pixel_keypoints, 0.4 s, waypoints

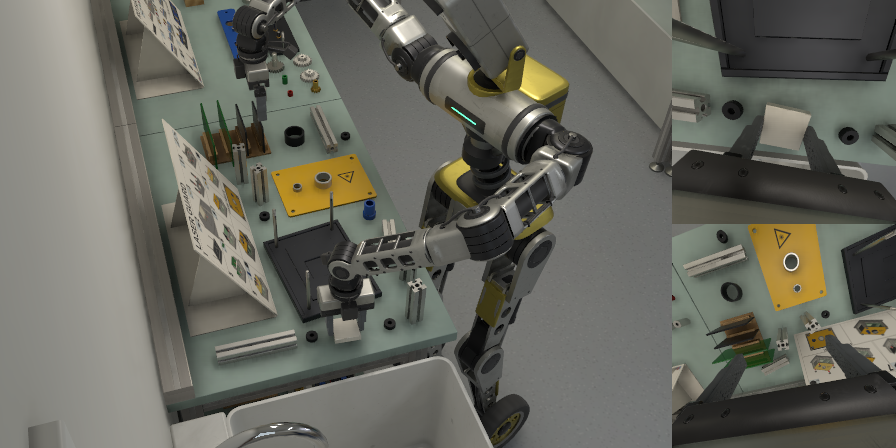R -183 -289 1985, 1 70 72, 24 69 -68, 110. L 20 217 1806, 0 70 72, 98 -15 14, 55. Base. Camera 1475, 0 -70 -72

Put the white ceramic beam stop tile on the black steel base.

R417250500 L507535460522589463491598462 B500500500
